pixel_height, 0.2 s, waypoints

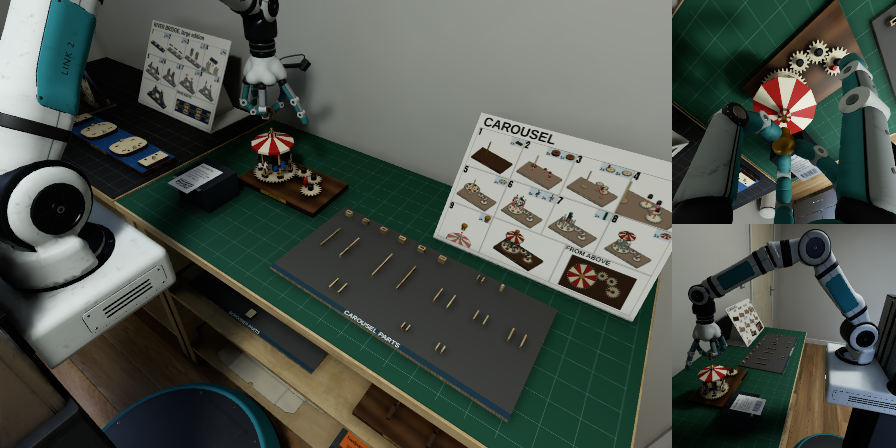R -167 446 955, -1 100 0, -63 -1 -78, 21, tips 0 -18 132, 94 -31 143, 11 15 132, -11 15 132, -90 -29 145. Base. Camera 644, 1 65 76, 100 -1 0

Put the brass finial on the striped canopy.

R268115193501501500486t500509494i500500500m495493495r506493495l500500500 B500500500
